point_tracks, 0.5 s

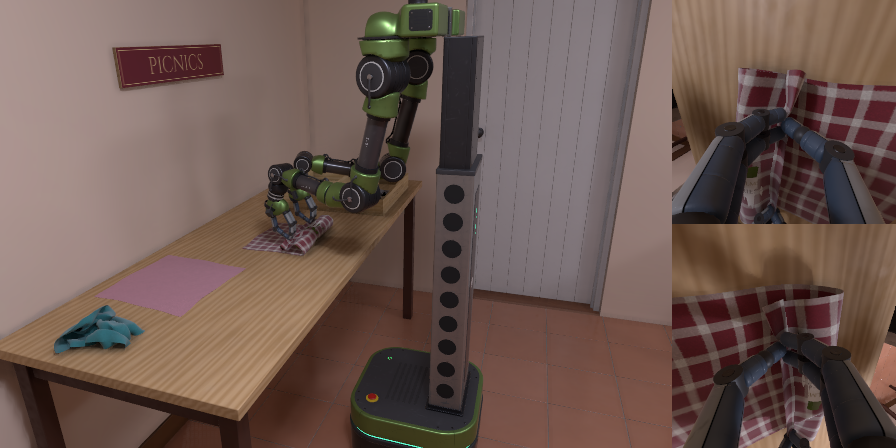R -107 -19 2038, 35 91 20, 87 -24 -43, 0, tips 0 -6 145, 12 4 146, -12 4 146. L -177 42 1875, 35 92 20, -87 23 44, 0, tips 0 6 145, 12 -6 147, -12 -5 146. Base. Camera 726, -3 -94 -34
0: (297.4, 190.7, 2.014)
1: (306.3, 218.9, 2.042)
2: (310.5, 217.7, 2.033)
3: (0.000, -0.006, 0.145)
4: (0.012, 0.004, 0.146)
5: (-0.012, 0.004, 0.146)
10: (275.3, 204.6, 1.851)
11: (285.1, 235.0, 1.879)
12: (289.5, 233.8, 1.870)
13: (0.000, 0.006, 0.145)
14: (0.012, -0.006, 0.147)
15: (-0.012, -0.005, 0.146)
base: (0.000, 0.000, 0.000)

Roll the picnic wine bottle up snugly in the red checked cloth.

0: (296.2, 190.6, 2.015)
1: (303.6, 219.1, 2.046)
2: (310.8, 217.1, 2.031)
3: (0.000, -0.018, 0.146)
4: (0.012, 0.017, 0.147)
5: (-0.012, 0.017, 0.147)
10: (274.3, 204.1, 1.851)
11: (282.5, 235.0, 1.883)
12: (290.1, 232.9, 1.868)
13: (0.000, 0.018, 0.146)
14: (0.012, -0.017, 0.147)
15: (-0.012, -0.017, 0.147)
